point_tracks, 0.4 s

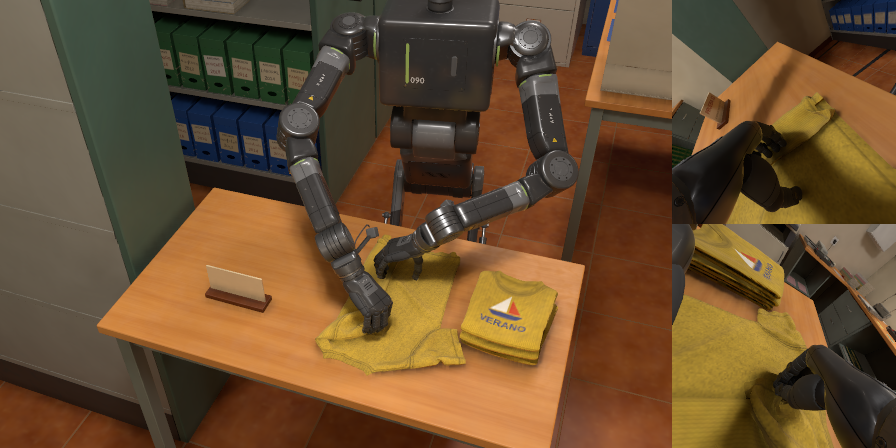R 93 226 1661, 5 77 64, 71 42 -56, 0, tips 16 47 124, 23 53 126, 4 50 127, -12 47 122, -27 49 109. L 161 118 1796, 4 76 65, 92 22 -32, 63, tips 15 -10 124, 21 -88 125, 4 -87 125, -13 -84 122, -27 -87 109. Base. Camera 1260, -5 -77 -64
0: (374.8, 284.3, 1.584)
1: (372.5, 319.5, 1.666)
2: (379.0, 323.9, 1.655)
3: (0.016, 0.047, 0.124)
4: (0.023, 0.053, 0.126)
5: (0.004, 0.050, 0.127)
6: (-0.012, 0.047, 0.122)
7: (-0.027, 0.049, 0.109)
10: (400.7, 234.3, 1.719)
11: (416.0, 274.8, 1.783)
12: (384.3, 266.8, 1.810)
13: (0.015, -0.010, 0.124)
14: (0.021, -0.088, 0.125)
15: (0.004, -0.087, 0.125)
16: (-0.013, -0.084, 0.122)
17: (-0.027, -0.087, 0.109)
base: (0.000, 0.000, 0.000)

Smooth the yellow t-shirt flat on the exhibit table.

0: (374.9, 284.3, 1.584)
1: (372.6, 319.5, 1.666)
2: (379.1, 323.8, 1.655)
3: (0.022, 0.088, 0.096)
4: (0.018, 0.026, 0.112)
5: (0.005, 0.034, 0.118)
7: (-0.027, 0.048, 0.109)
10: (397.9, 234.0, 1.722)
11: (416.2, 275.1, 1.784)
12: (379.0, 265.8, 1.815)
13: (0.015, -0.004, 0.124)
14: (0.021, -0.093, 0.125)
15: (0.004, -0.098, 0.125)
16: (-0.013, -0.092, 0.122)
17: (-0.027, -0.092, 0.109)
